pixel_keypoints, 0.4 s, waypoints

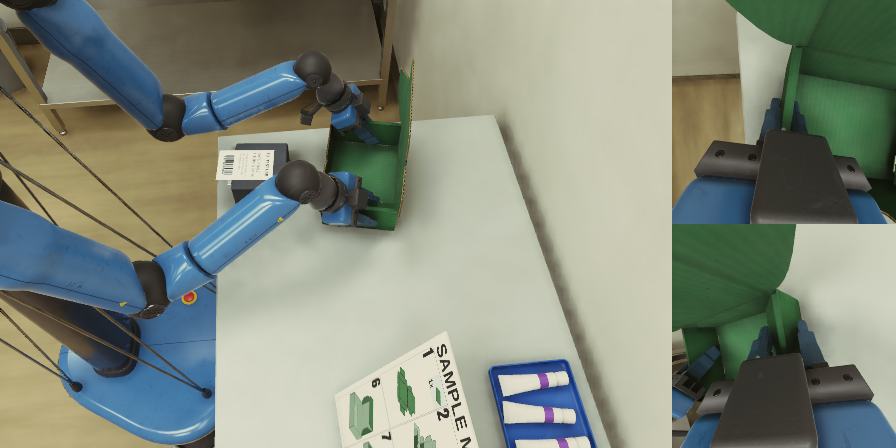R 68 -26 1061, 58 19 79, -12 98 -16, 38. L 81 -200 1196, 57 47 68, -12 86 -49, 13. Base. Camera 1827, 0 -52 -86

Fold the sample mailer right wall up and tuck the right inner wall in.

R501451513536467511533499506 L505321501535375504535364498 B500500500
